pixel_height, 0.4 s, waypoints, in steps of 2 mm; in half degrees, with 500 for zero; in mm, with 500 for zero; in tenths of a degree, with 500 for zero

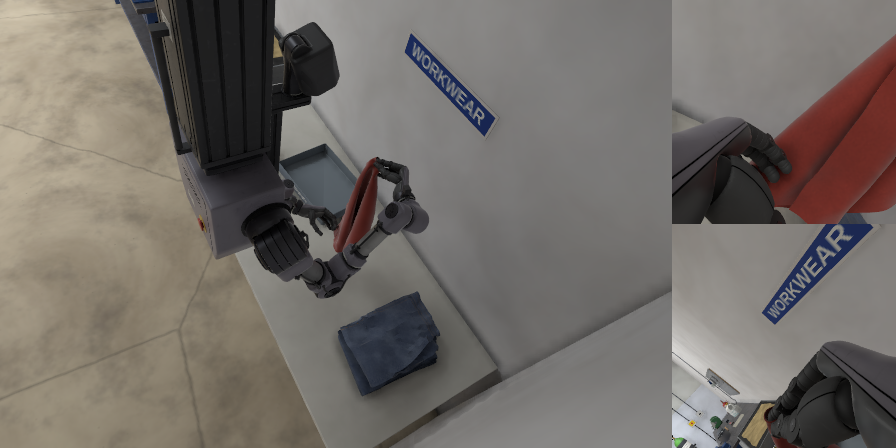R 281 930 893, -78 9 62, 63 0 78, 0, tips 13 43 124, 21 50 126, 5 51 127, -11 47 122, -28 49 110. L 182 1376 933, 53 26 -81, -84 0 -55, 52, tips 15 -14 124, 24 -80 125, 5 -80 125, -14 -81 122, -35 -81 110. Base. Camera 2415, 13 81 57, 99 -16 0

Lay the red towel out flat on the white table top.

R378163743500500500500t507537479i498478489m500487492r499500500l500500500 L329232518500497500501t500500500i500500500m500500500r500500500l500500500 B500500500
